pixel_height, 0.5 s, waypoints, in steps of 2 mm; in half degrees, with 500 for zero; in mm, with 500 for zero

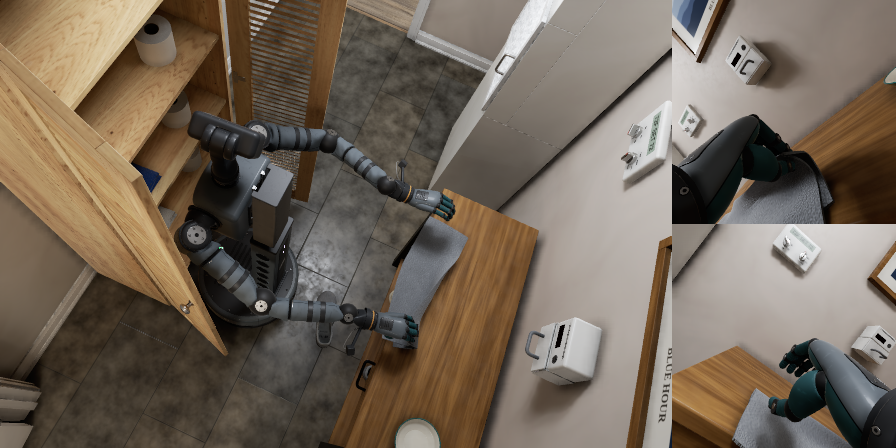R 562 1483 678, 67 72 -20, 68 -70 -21, 46, tips 15 16 124, 21 77 125, 4 78 125, -12 78 122, -28 80 109. L 437 1521 256, 72 69 -9, -66 72 23, 4, tips 15 -35 126, 21 -52 126, 3 -54 127, -12 -53 121, -28 -50 109. Camera 2402, 12 92 38, 99 -13 0

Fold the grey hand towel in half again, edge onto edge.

R441209460500500500501t500500500m500500500r500500500l500500500 L409337440500501500530t500512498i500482499m501483498r500485500l500479500
